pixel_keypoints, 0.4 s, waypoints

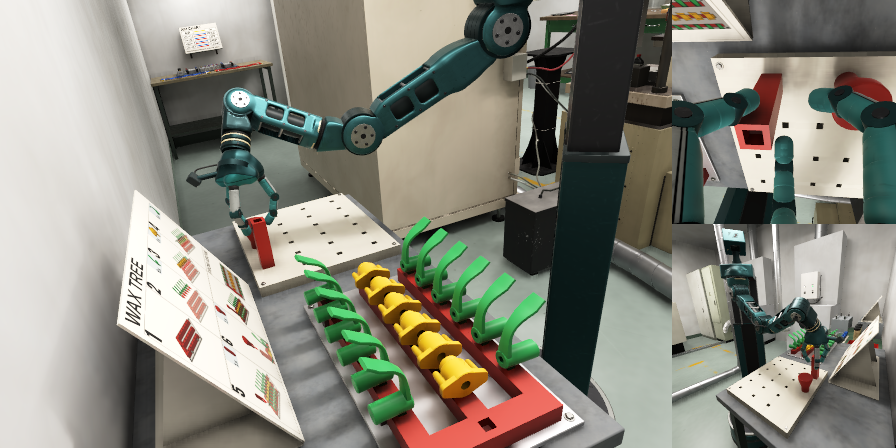R -179 -3 955, 17 91 37, 20 -40 89, 48, tips 0 -32 153, 28 16 153, -28 16 152. Base. Camera 1369, -13 -89 -44

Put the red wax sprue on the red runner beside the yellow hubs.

R405423487413513490425496485t500500500i501500500m500500500 B500500500
